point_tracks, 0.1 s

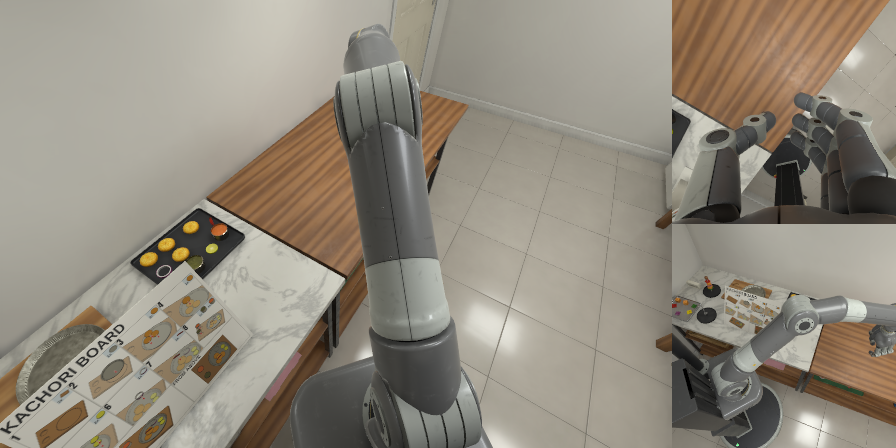R 78 -262 949, 0 47 88, 100 1 -1, 21, tips 0 -23 176, 30 21 178, 0 21 178, -30 21 178. Base. Camera 904, 0 -64 -77
0: (363.9, 104.7, 0.843)
1: (354.0, 136.5, 0.949)
2: (367.6, 136.6, 0.949)
3: (0.000, -0.023, 0.176)
4: (0.030, 0.021, 0.178)
5: (0.000, 0.021, 0.178)
6: (-0.030, 0.021, 0.178)
base: (0.000, 0.000, 0.000)

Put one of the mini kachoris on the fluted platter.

0: (364.0, 104.8, 0.843)
1: (354.0, 136.5, 0.949)
2: (367.7, 136.6, 0.949)
3: (0.000, -0.024, 0.176)
4: (0.030, 0.022, 0.178)
6: (-0.030, 0.022, 0.179)
base: (0.000, 0.000, 0.127)
